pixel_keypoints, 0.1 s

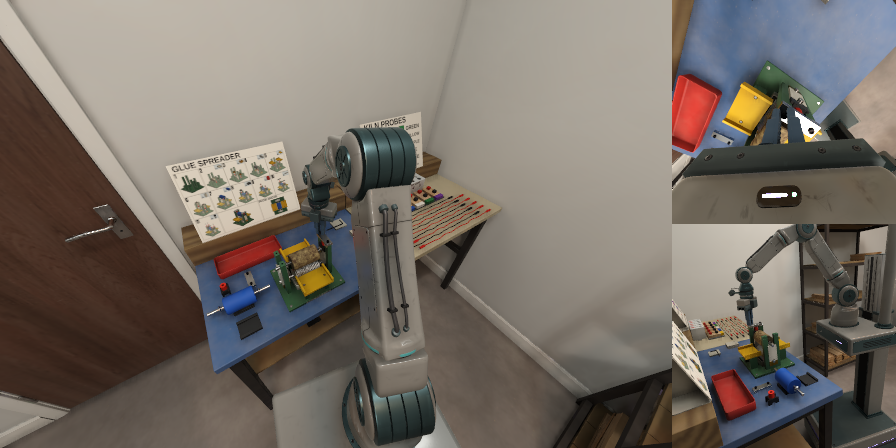R -55 23 806, 0 74 67, 95 22 -24, 9. Base. Camera 1543, 0 -75 -66

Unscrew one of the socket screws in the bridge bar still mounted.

R482468499481509493486509505 B500500500
